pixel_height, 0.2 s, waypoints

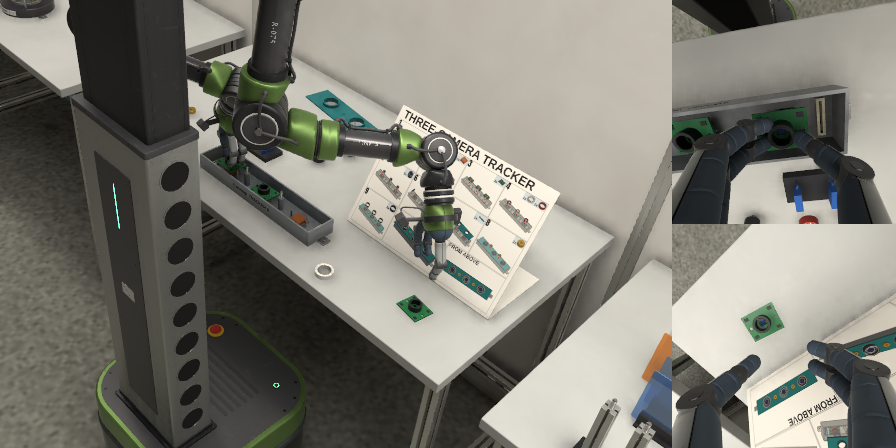R 270 1022 1145, 0 100 1, -22 -1 98, 51, tips 0 -34 146, 12 33 147, -12 34 147. L -180 1069 1544, 1 100 -1, -51 1 86, 21, tips 0 18 145, 12 -20 147, -12 -20 146. Base. Camera 1123, 5 63 77, 100 -8 0

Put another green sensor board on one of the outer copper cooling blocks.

R427260100500500500501t500500500i500501500m500500500 L230157049500501500485t500490496i500508498m500508498 B500500500
